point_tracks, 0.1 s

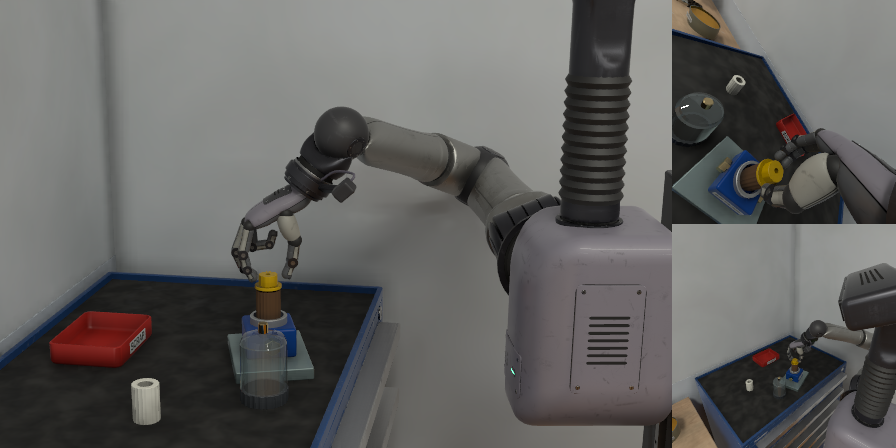R -87 61 1363, 1 96 27, -100 3 -6, 31, tips 12 18 104, 20 61 105, 6 61 105, -8 34 55. Base. Camera 532, 0 -97 -25
0: (265.5, 180.2, 1.331)
1: (287.9, 269.6, 1.364)
2: (248.8, 270.9, 1.362)
3: (0.012, 0.018, 0.104)
4: (0.020, 0.061, 0.105)
5: (0.006, 0.061, 0.105)
6: (-0.008, 0.034, 0.055)
base: (0.000, 0.000, 0.000)

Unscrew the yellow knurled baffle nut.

0: (266.5, 179.9, 1.331)
1: (283.2, 273.6, 1.348)
2: (252.0, 266.7, 1.376)
3: (0.013, 0.017, 0.104)
5: (0.005, 0.061, 0.105)
